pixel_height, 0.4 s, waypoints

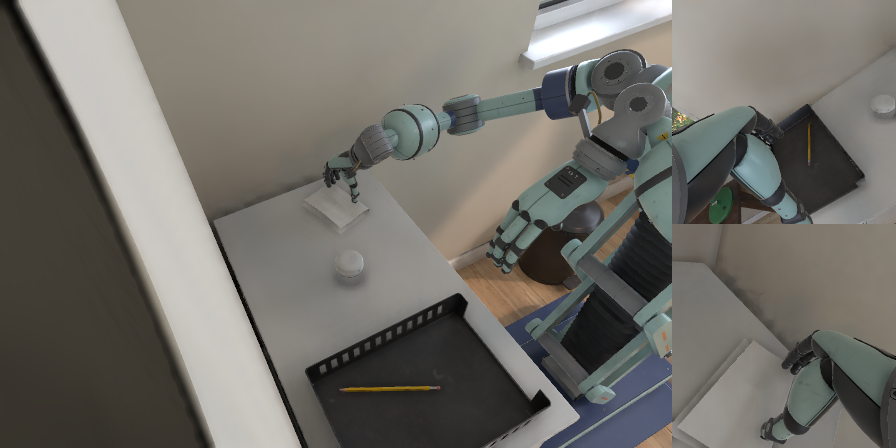R -40 800 840, -1 100 -1, -69 0 72, 73, tips 16 3 124, 21 91 126, 4 91 125, -12 91 122. L 248 530 432, 0 100 0, 90 0 44, 96, tips 15 12 123, 21 -106 124, 4 -106 125, -13 -107 122. Camera 844, -5 74 67, 100 7 0

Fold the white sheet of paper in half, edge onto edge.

R345191029499502500481t500508500i500492500m500494500r500489500 L526238314
